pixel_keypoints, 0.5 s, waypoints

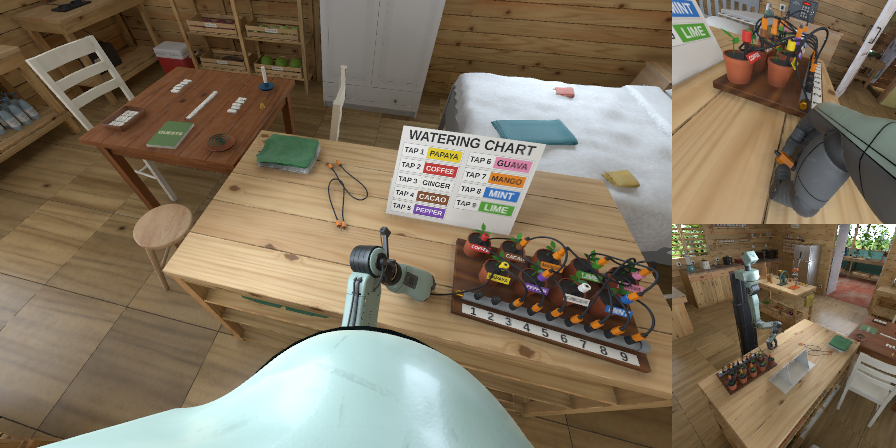R 229 178 818, 14 32 94, 92 29 -24, 4, tips 22 39 128, 24 72 131, 8 53 89, -14 48 80. Base. Camera 1575, 0 -61 -79

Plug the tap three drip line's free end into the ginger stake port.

R579578501572585500577588503t500506498i501492497m500500496r500500496 B500500500
